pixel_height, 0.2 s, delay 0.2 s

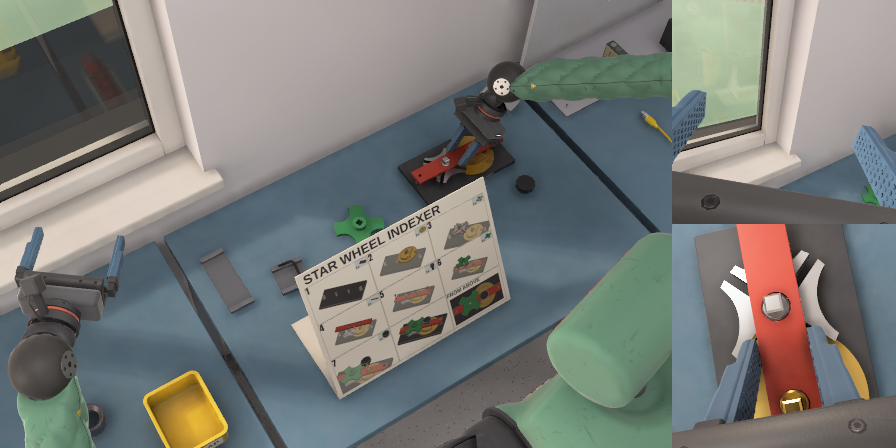R 258 1599 1220, -44 86 -27, -53 -1 85, 35. L -395 1110 689, 6 7 100, 99 10 -7, 110. Base. Camera 1647, -1 84 54, 100 1 0

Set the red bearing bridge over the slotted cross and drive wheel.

R457153047500500500516 L078240537500500500500 B500500500
